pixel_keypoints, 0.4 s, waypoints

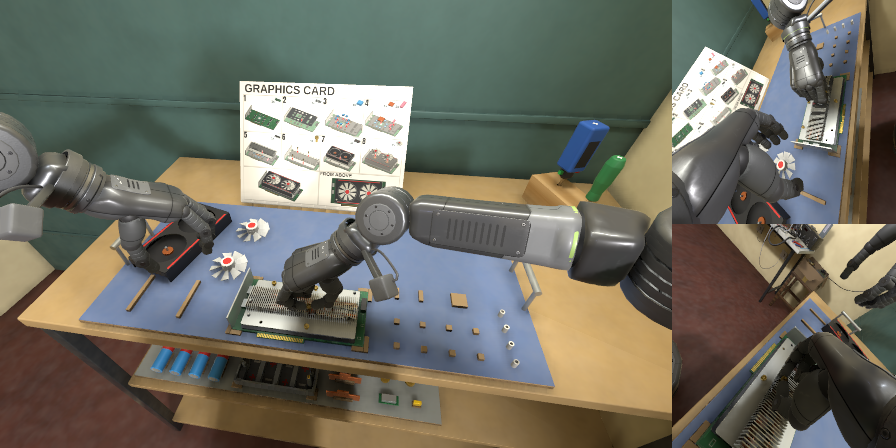R -47 142 521, -7 74 66, -100 0 -10, 0, tips 17 35 106, 19 56 108, 7 44 71, -10 40 63, -21 39 57. L -229 44 452, 1 74 67, -85 36 -38, 58, tips 15 -10 124, 21 -83 126, 4 -83 125, -12 -84 122, -27 -85 109. Base. Camera 516, -2 -74 -68

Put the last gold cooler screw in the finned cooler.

R414565509426631509418630514t500501499i500499499m500500501r500500500l500500500 L309444500313561498371527502t500500500i500499500m500500500r500500500l500500500 B500500500
